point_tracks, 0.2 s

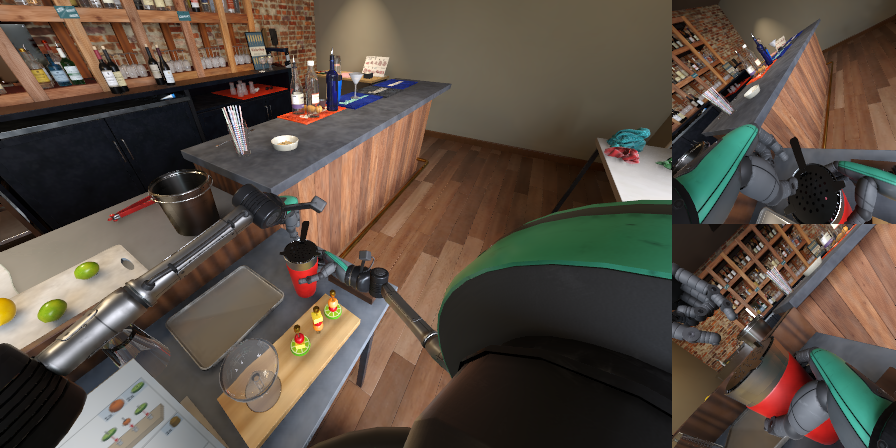R -100 130 695, -96 25 -10, -24 -62 75, 75, tips 15 6 125, 21 98 125, 4 94 126, -12 94 122, -28 93 108. L -103 13 627, 9 64 76, 2 77 -64, 15, tips 15 -26 125, 15 -67 125, 7 -43 74, -10 -40 66, -22 -39 59. Base. Head -36 39. Camera 648, 0 -77 -64
0: (340.3, 257.1, 0.707)
1: (302.5, 281.2, 0.659)
2: (298.2, 256.2, 0.730)
3: (0.015, 0.006, 0.125)
4: (0.021, 0.098, 0.125)
5: (0.004, 0.094, 0.126)
6: (-0.012, 0.094, 0.122)
7: (-0.028, 0.093, 0.108)
10: (283.2, 194.4, 0.535)
11: (294.6, 233.4, 0.615)
12: (295.8, 223.0, 0.638)
13: (0.015, -0.026, 0.125)
14: (0.015, -0.067, 0.125)
15: (0.007, -0.043, 0.074)
16: (-0.010, -0.040, 0.066)
17: (-0.022, -0.039, 0.059)
base: (0.000, 0.000, 0.000)
head: (-0.627, 0.688)

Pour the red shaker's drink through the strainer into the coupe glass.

0: (340.2, 252.7, 0.695)
1: (301.4, 274.9, 0.653)
2: (297.7, 253.8, 0.713)
3: (0.016, 0.043, 0.119)
4: (0.021, 0.086, 0.127)
5: (0.005, 0.080, 0.125)
6: (-0.012, 0.087, 0.123)
7: (-0.028, 0.092, 0.108)
10: (269.5, 184.5, 0.491)
11: (282.5, 228.7, 0.569)
12: (283.9, 218.3, 0.592)
13: (0.015, -0.027, 0.124)
17: (-0.021, -0.039, 0.059)
head: (-0.624, 0.688)
